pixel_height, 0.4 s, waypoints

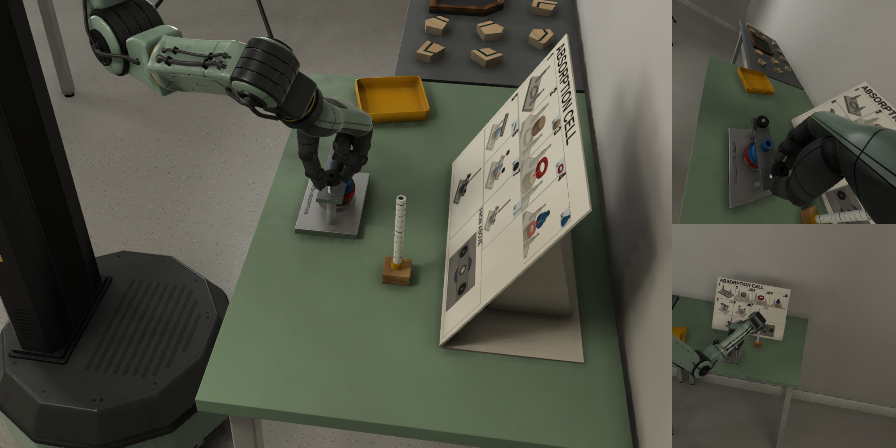R -13 741 973, 0 100 0, 76 0 66, 21, tips 20 34 149, 31 74 150, 8 74 150, -13 51 67. Camera 851, -1 66 76, 100 1 0

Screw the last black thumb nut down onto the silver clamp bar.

R330173108500500500485t501511498i499493498m499496498r500499501
